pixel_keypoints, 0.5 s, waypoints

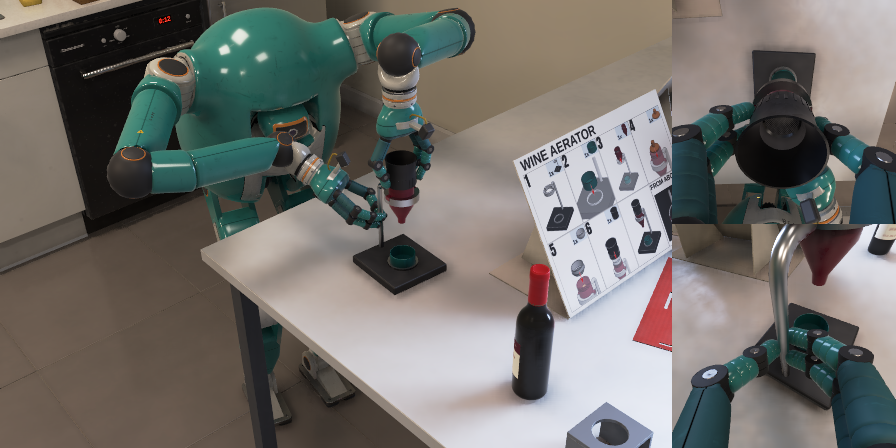R 82 -16 1662, 82 57 -5, -40 51 -76, 3, tips 0 -11 145, 12 10 146, -12 8 146. L 118 -89 1541, 5 84 54, -83 34 -44, 49, tips 0 33 145, 12 -34 146, -12 -33 147. Base. Camera 979, -6 -84 -54

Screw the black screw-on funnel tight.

R491436500542483499539490501t500510496i500488494m500493498 L562339500547436499580418501t500503500i500497500m500497500 B500500500
